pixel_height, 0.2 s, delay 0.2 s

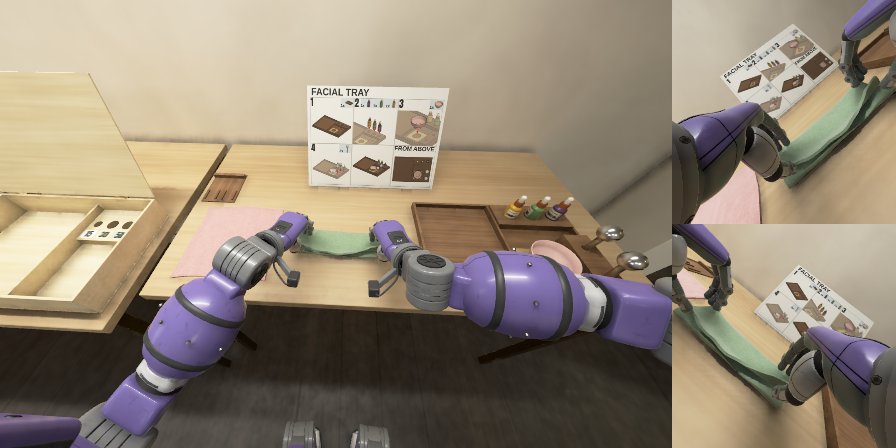R 103 472 316, -5 93 35, -16 -36 92, 26, tips 15 26 125, 21 67 126, 4 67 125, -12 68 121. L -81 472 337, 12 94 33, -32 35 -88, 27, tips 15 -26 125, 21 -68 125, 4 -67 125, -13 -67 122. Base. Head 3 51. Camera 519, 0 77 64, 100 0 0

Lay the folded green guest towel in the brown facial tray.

R377244064487487497527t500487500i500513500m500514500r500514500 L302237064487497505526t500514500i500486500m500486500r500486500
